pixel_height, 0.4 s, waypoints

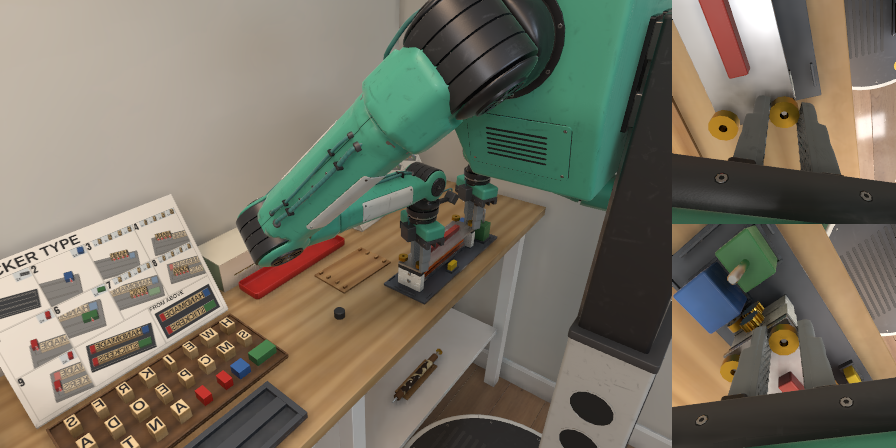R 338 605 1057, 0 100 0, 40 0 -92, 22. L 167 604 872, 0 100 0, 40 0 -91, 22. Base. Camera 694, -2 49 87, 100 5 0

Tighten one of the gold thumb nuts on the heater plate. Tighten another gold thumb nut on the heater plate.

R472222089501569500497 L420262091500569500497 B500500500
